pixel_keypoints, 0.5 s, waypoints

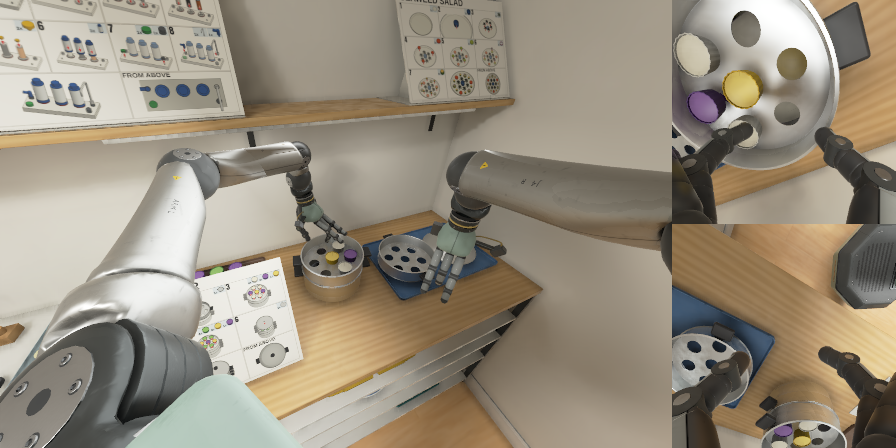R 283 121 590, 0 81 59, -56 49 -67, 65, tips 0 -42 145, 23 102 129, 0 40 147, -23 102 129. L -69 50 809, 20 83 53, -92 -3 38, 58, tips 0 39 145, 23 -102 129, 0 -37 147, -23 -101 131. Base. Head 36 35. Camera 682, 0 -81 -58

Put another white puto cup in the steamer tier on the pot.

R620514500610552504602584495t500500500i500500501m500500500r500500501 L410495473415535483435537478t500500500i500500500m500500500r500498498 B500500500 E499500
